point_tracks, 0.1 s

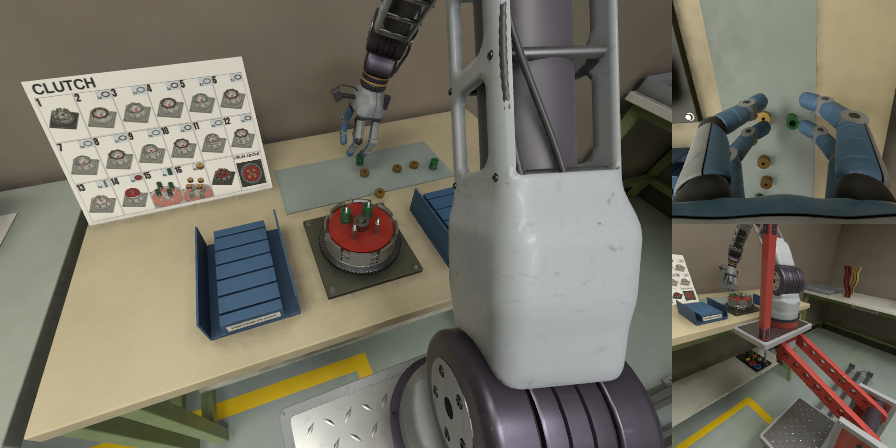R 45 -202 753, -23 69 69, -28 -72 63, 34, tips 18 -25 147, 18 25 147, -18 25 147, -18 -25 147. Base. Head -19 49. Camera 1374, 0 -65 -76
0: (367.2, 98.6, 0.670)
1: (356.1, 150.4, 0.736)
2: (349.4, 138.7, 0.770)
3: (0.018, -0.025, 0.147)
4: (0.018, 0.025, 0.147)
5: (-0.018, 0.025, 0.147)
6: (-0.018, -0.025, 0.147)
base: (0.000, 0.000, 0.000)
head: (-0.331, 0.857)

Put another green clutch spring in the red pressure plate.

0: (368.1, 99.7, 0.685)
1: (357.5, 150.4, 0.751)
2: (350.4, 138.8, 0.785)
5: (-0.018, 0.025, 0.146)
